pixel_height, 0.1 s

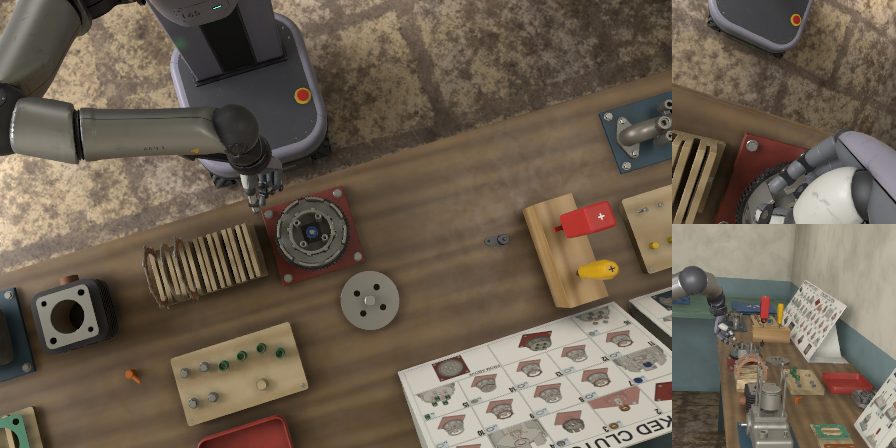R -127 997 147, -5 63 -77, 34 74 58, 5, tips 12 27 104, 13 52 105, 5 36 62, -8 33 55. Base. Camera 1122, 0 99 11, 100 0 0

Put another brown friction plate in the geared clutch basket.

R241213127515516490501t500500500i500500500m500500499r500500500 B500500500
